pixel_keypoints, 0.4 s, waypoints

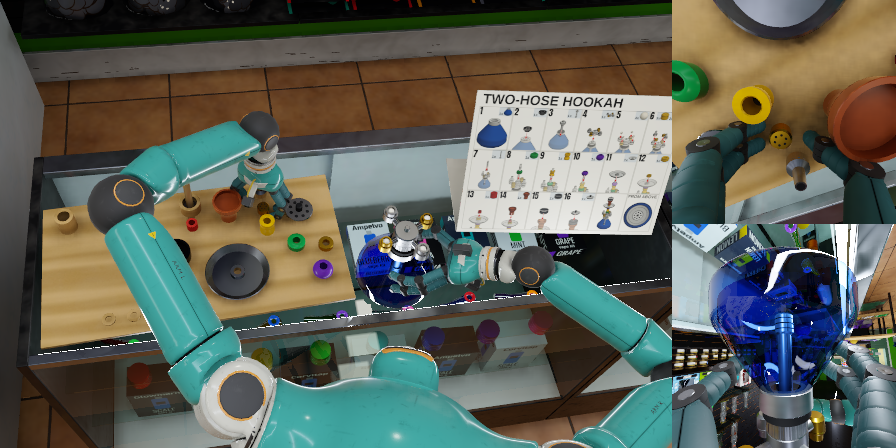R 131 62 1281, -89 -5 45, -31 80 -51, 91, tips 0 -52 146, 12 63 148, -12 49 147. L -152 -37 1393, -7 53 84, -95 -30 11, 40, tips 0 29 146, 12 -28 147, -12 -28 147. Base. Camera 1190, 7 -53 -84

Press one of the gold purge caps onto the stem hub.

R628557505574520503561583508t500517500i500485503m500486500 L424418500414466500436476501t500495500i500505500m500505500 B500500500
